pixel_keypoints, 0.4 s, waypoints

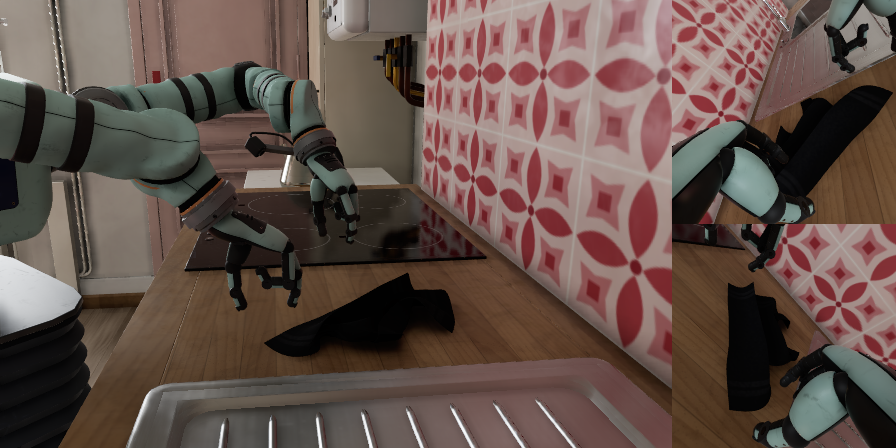R -80 87 647, 3 96 27, 100 -5 7, 29, tips 12 10 104, 13 68 105, 5 36 62. L 0 12 803, 3 97 25, -68 -16 71, 28, tips 13 -11 104, 13 -67 105, 6 -37 62. Camera 323, 0 -96 -27

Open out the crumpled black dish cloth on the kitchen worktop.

R433461521421610520460605521t500500500i500500500m500500500 L496387500489507498510515502t500500500i500500500m500500499
